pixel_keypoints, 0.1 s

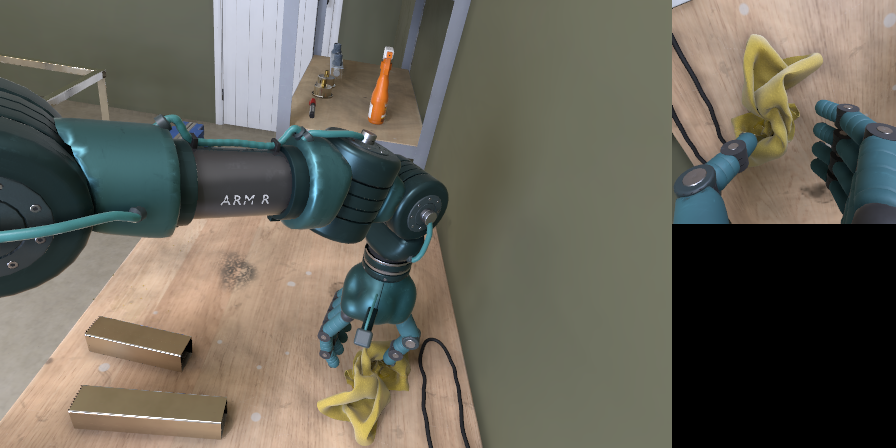R 42 173 615, -13 82 55, -95 -25 16, 55, tips 0 -37 145, 35 36 147, 12 36 147, -12 36 147, -35 36 147. Camera 552, 13 -82 -56

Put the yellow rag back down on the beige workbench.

R544552449563672451494640458t500486500i500512500m500512500r500512500l500512500
